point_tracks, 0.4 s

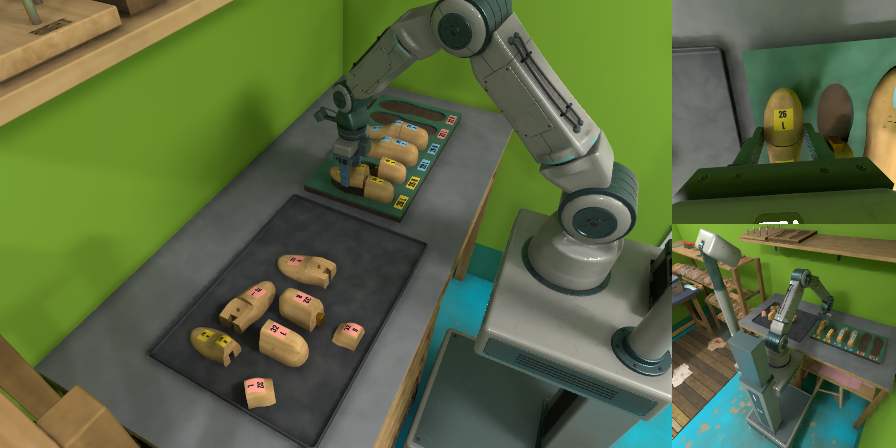R 38 -126 1170, 1 71 71, 45 -63 63, 56. Base. Camera 802, 0 -71 -71
0: (350.7, 133.1, 1.085)
1: (343.4, 181.8, 1.146)
2: (356.2, 164.8, 1.194)
base: (0.000, 0.000, 0.000)

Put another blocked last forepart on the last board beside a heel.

0: (351.7, 136.1, 1.088)
1: (344.7, 183.7, 1.152)
2: (356.7, 167.7, 1.196)
